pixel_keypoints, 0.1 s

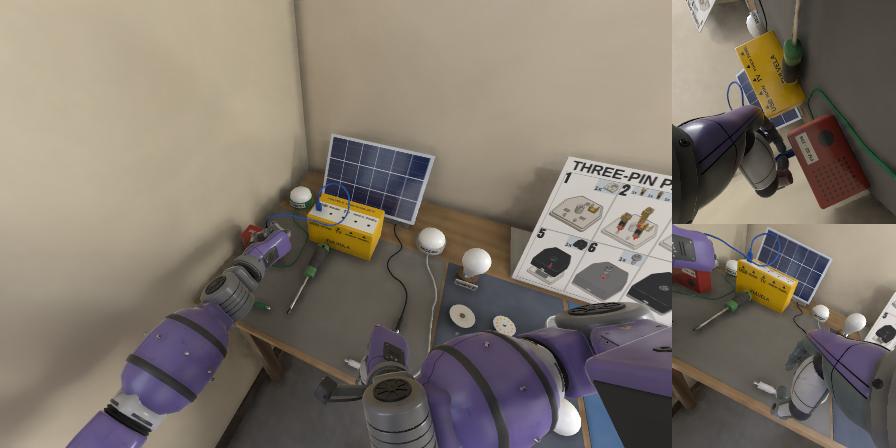R 56 253 493, -19 62 76, 39 -67 64, 15, tips 17 26 107, 17 69 108, 6 43 74, -10 41 66. L -170 14 663, -38 -51 77, -92 29 -26, 2, tips 15 -34 106, 19 -56 109, 6 -45 62, -10 -43 55. Base. Camera 575, 0 -69 -72

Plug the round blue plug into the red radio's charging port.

R551675500526718496532686504t500500500i500501500m500500500r500500500 L442552491425510490438505493t500506500i499494500m500500502r500501502 B500500500
